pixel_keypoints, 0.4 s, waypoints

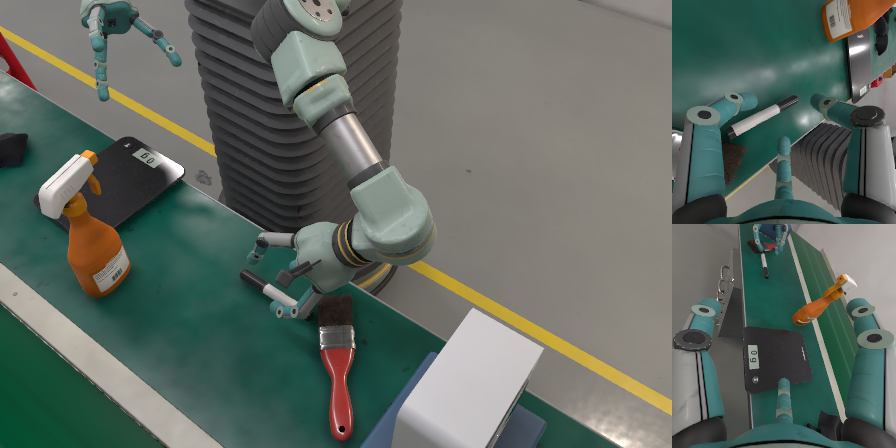R -349 -262 1010, 35 90 -24, -89 25 -38, 142, tips 0 -82 147, 71 41 147, -71 41 147. L -83 75 868, -66 31 68, -68 -63 -37, 68, tips 0 42 147, 37 -21 147, -36 -21 147. Camera 774, 0 -66 -75

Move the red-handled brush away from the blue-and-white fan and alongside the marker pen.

R272176500 L517520491432577447479606473t500500500i500500500m500500500
